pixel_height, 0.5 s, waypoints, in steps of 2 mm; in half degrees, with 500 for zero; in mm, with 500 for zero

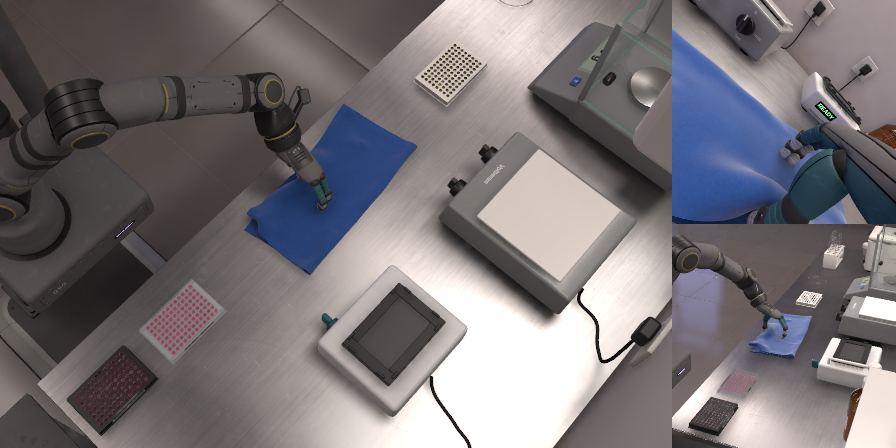R -29 1378 660, 6 100 -8, 59 -10 -80, 62, tips 13 0 104, 18 74 105, 4 76 105. Camera 2295, 1 92 39, 100 -1 0

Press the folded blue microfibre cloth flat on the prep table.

R312189457499500500516t500493500i500509500m500508500
